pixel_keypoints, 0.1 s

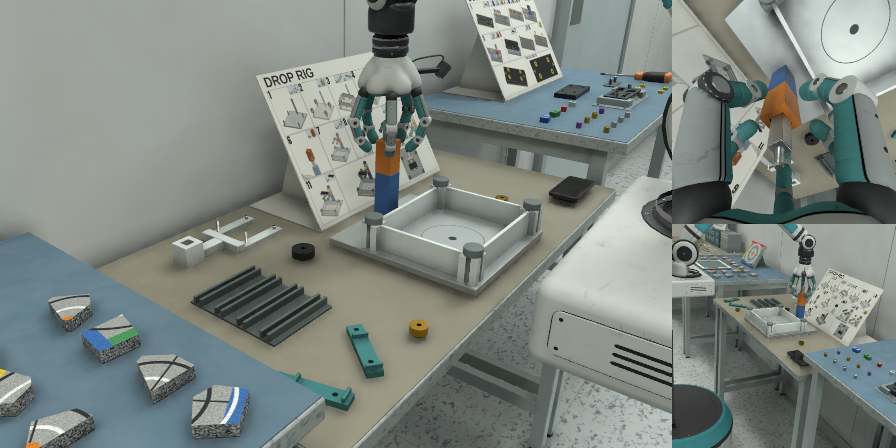R 92 -144 1038, 2 90 44, -60 36 -72, 62, tips 0 -40 146, 36 -12 147, 23 31 147, -23 31 147, -37 -12 146. Base. Camera 471, 0 -91 -42

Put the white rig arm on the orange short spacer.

R552273500564366502537386498t500499500i503499500m502502500r499502500l498500500 B500500500
